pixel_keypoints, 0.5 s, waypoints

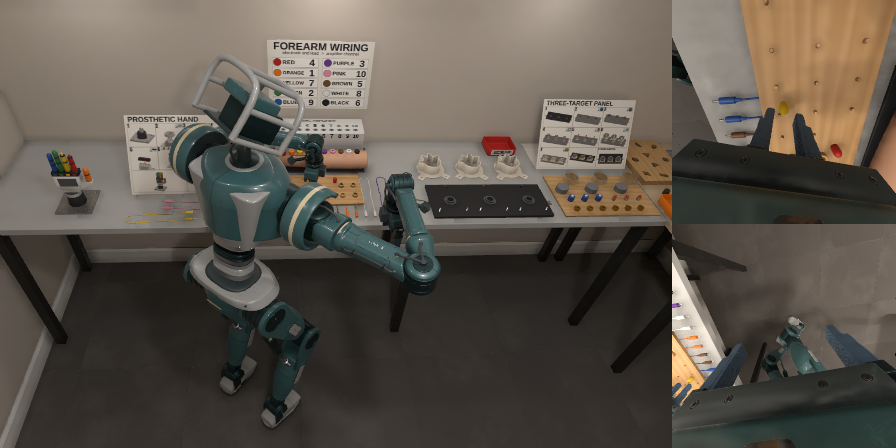R 169 37 1535, -6 71 70, 15 70 -69, 110. L -89 -138 1917, -6 71 71, 22 -68 70, 27. Base. Camera 2120, 6 -71 -71

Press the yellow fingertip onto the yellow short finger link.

R559474500 L477418512478448511475460511 B500500500
